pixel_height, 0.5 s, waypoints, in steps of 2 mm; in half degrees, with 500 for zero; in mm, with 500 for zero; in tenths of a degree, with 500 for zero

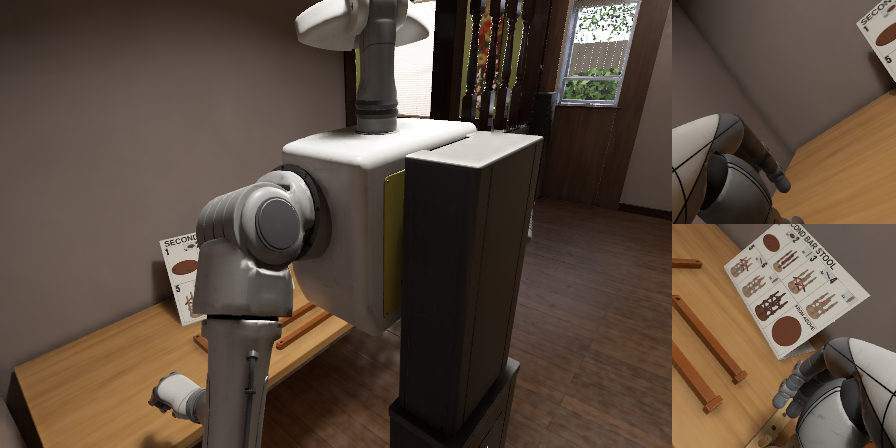R 52 618 1165, 0 100 0, -90 0 43, 36, tips 14 25 134, 25 77 136, 6 77 136, -12 78 132. L -408 708 658, -51 82 28, 72 58 -39, 13, tips 15 -30 134, 17 -72 135, 7 -47 80, -11 -43 71. Base. Camera 1411, -2 39 92, 100 4 0

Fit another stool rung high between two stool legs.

R307285376500440500499t500500500i500499499m500500500r500500500 L169404352500500500501t500500500i500500500m500500500r500500499 B500500500
